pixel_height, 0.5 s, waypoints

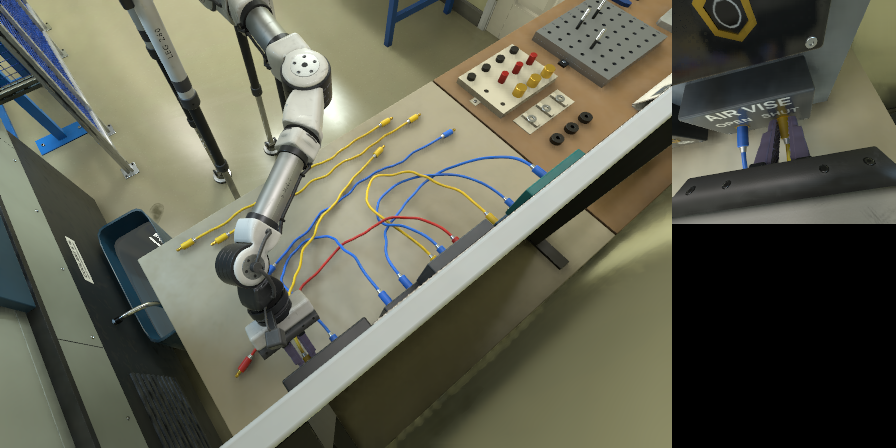R -53 683 52, 42 71 -57, -80 0 -60, 13. Base. Camera 769, -1 90 43, 100 1 0

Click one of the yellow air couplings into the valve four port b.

R307360087500500500511 B500500500
